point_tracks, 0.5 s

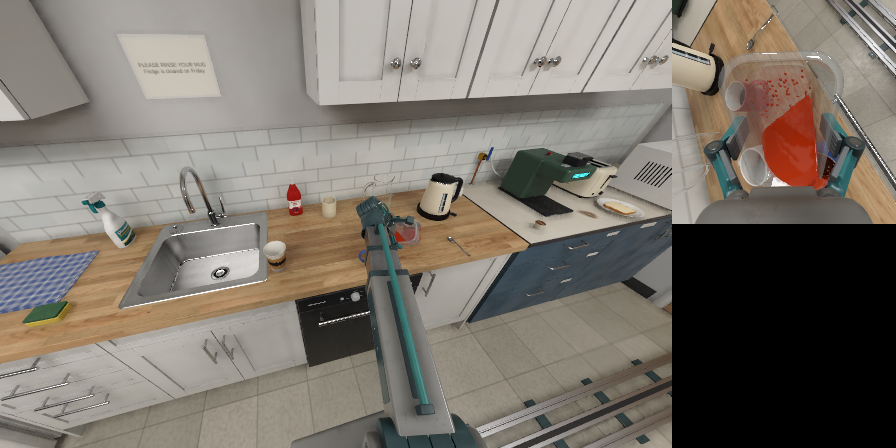R 258 46 896, 64 42 65, -19 90 -39, 88. Camera 748, 0 -79 -61
0: (384.8, 221.9, 0.818)
1: (400.6, 222.4, 0.917)
2: (398.5, 247.3, 0.874)

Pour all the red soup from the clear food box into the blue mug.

0: (381.7, 224.3, 0.818)
1: (399.6, 224.2, 0.907)
2: (398.6, 244.9, 0.877)
